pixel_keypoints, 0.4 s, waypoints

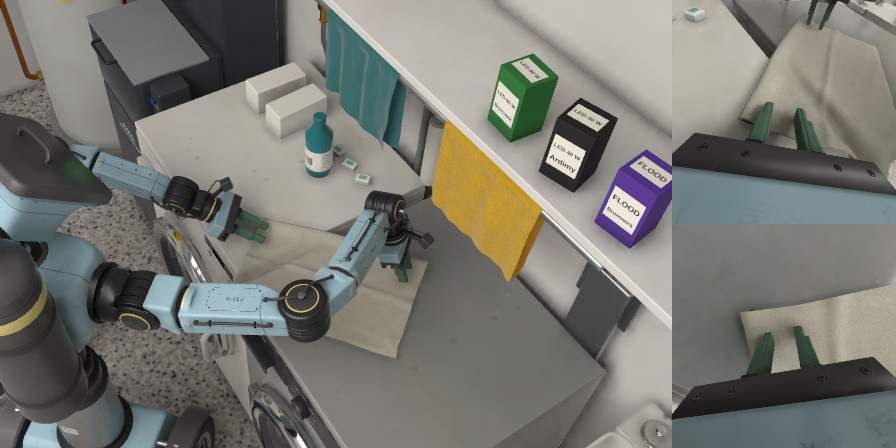R 159 109 1738, 26 68 68, -30 73 -61, 29. L -178 19 1796, 86 41 32, -13 76 -64, 30. Camera 1422, 3 -64 -77

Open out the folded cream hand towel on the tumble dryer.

R557519503 L379482502
